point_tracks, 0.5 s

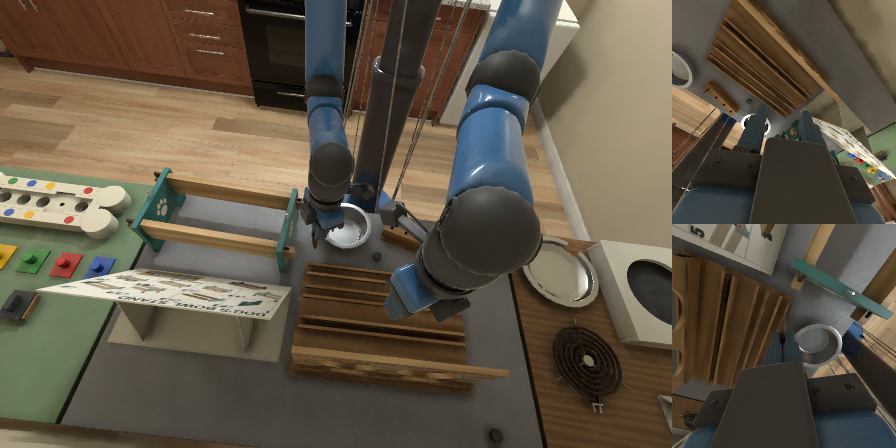R -38 20 705, -14 54 83, -46 -77 43, 6. L 108 113 452, -9 48 87, -90 34 -28, 46. Base. Camera 833, 8 -51 -86
0: (324.1, 200.0, 0.606)
1: (321.0, 236.0, 0.700)
2: (316.1, 227.2, 0.711)
10: (439.2, 271.9, 0.348)
11: (389.0, 309.2, 0.443)
12: (426.4, 290.8, 0.462)
base: (0.000, 0.000, 0.000)

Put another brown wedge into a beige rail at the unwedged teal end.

0: (309.0, 201.9, 0.606)
1: (304.4, 235.4, 0.702)
2: (303.8, 227.6, 0.712)
10: (439.1, 271.8, 0.348)
11: (389.0, 309.1, 0.443)
12: (426.4, 290.8, 0.462)
